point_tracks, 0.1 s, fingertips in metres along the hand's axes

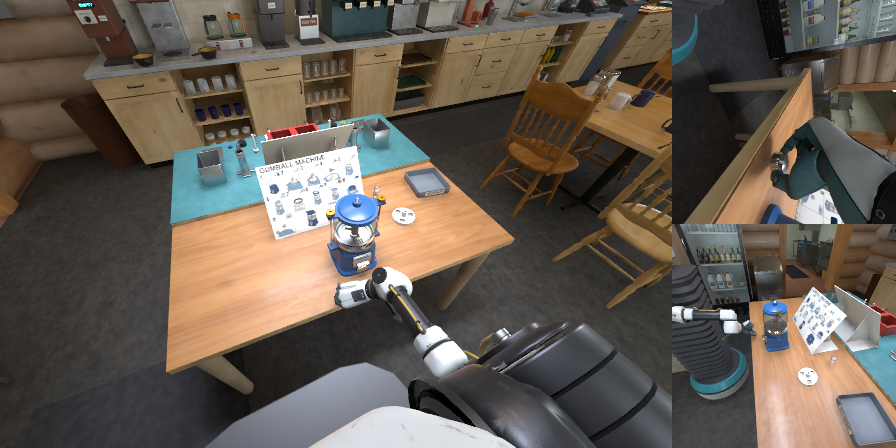R 22 239 873, -32 6 94, -88 36 -32, 14, tips 16 27 124, 15 66 125, 6 45 63, -10 43 56, -22 42 51. Base. Head -25 48. Camera 839, 0 -67 -74
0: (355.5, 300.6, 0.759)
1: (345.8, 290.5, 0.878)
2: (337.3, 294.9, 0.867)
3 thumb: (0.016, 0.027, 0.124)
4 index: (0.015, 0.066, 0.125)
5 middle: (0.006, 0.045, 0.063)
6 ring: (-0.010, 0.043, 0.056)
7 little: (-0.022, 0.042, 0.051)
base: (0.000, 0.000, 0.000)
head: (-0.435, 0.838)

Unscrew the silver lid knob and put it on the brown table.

0: (355.2, 301.1, 0.762)
1: (344.0, 292.2, 0.879)
2: (339.0, 294.8, 0.872)
3 thumb: (0.016, 0.042, 0.120)
4 index: (0.017, 0.052, 0.121)
5 middle: (0.007, 0.044, 0.063)
6 ring: (-0.010, 0.043, 0.055)
7 little: (-0.021, 0.042, 0.051)
head: (-0.432, 0.839)
